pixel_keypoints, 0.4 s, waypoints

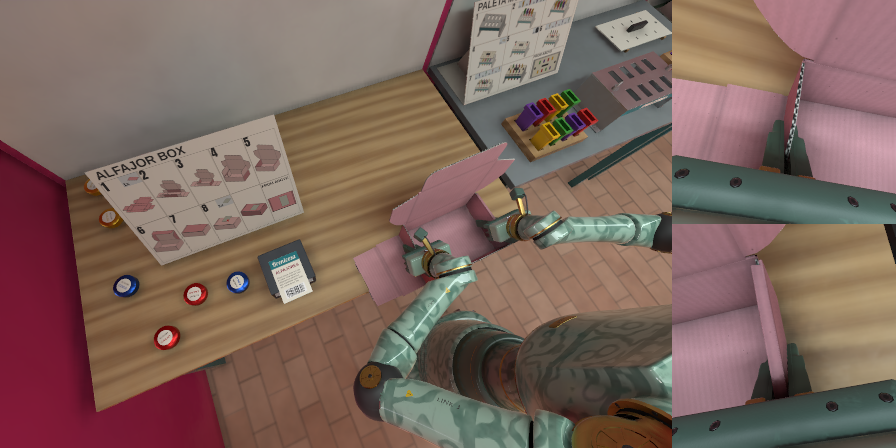R 434 -6 889, -23 -10 97, 90 -39 18, 9. L 206 68 852, -25 -19 95, 92 -36 17, 3. Base. Camera 1636, 3 -36 -93

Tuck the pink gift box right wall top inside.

R673506521639502519644498517 L595555509576532508567538506 B500500500
